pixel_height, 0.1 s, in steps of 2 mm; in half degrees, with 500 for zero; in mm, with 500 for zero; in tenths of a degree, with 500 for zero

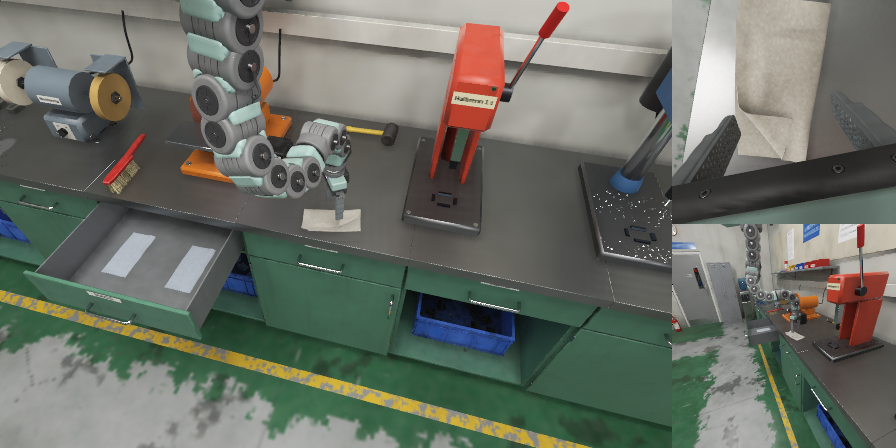R -3 961 964, 1 100 -1, -30 1 95, 95. Base. Camera 1876, 0 74 67, 100 0 0

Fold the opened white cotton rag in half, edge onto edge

R336197465501477501460 B500500500
